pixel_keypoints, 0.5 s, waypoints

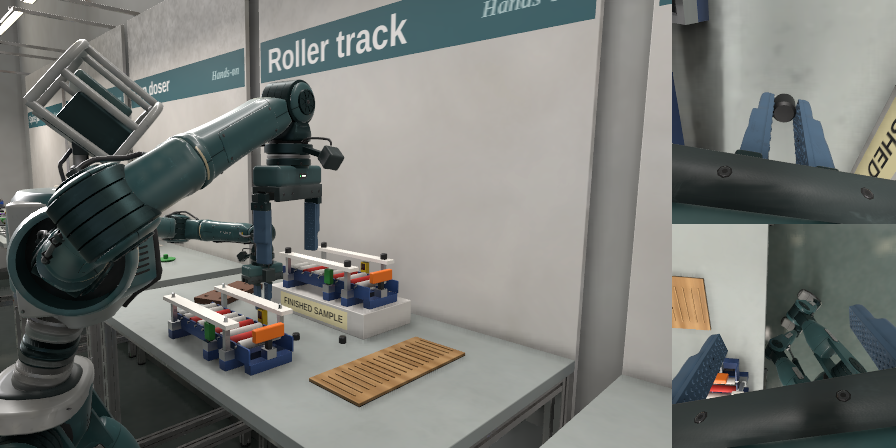R -69 36 715, -1 99 13, -48 11 -87, 110. L -210 233 1401, -1 99 14, 78 -8 63, 19. Base. Camera 468, 1 -99 -13

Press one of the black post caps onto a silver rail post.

R452412500 L402508486405570481400572489
